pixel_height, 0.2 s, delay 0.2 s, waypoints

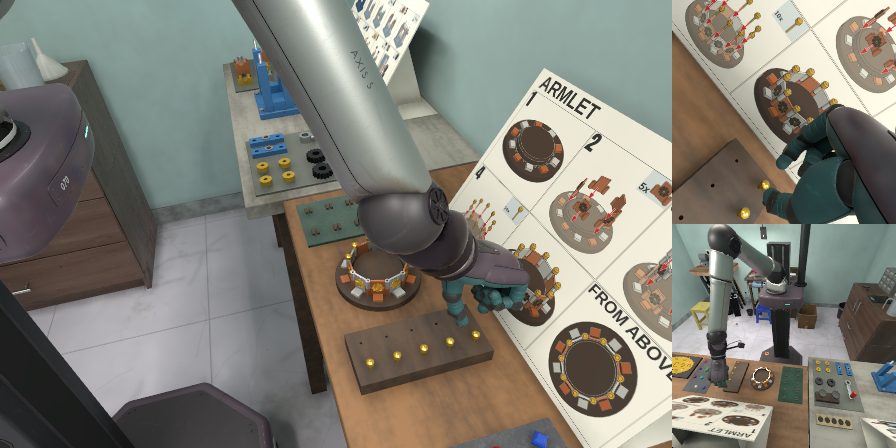R 143 455 360, 5 99 -9, 86 0 51, 10, tips 15 29 125, 15 65 125, 6 43 74, -10 40 66, -22 39 59. Base. Camera 525, -4 64 77, 100 7 0

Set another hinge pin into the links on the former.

R479321057500496500501t501500499i499501500m500500500r500500499l500500499 B500500500
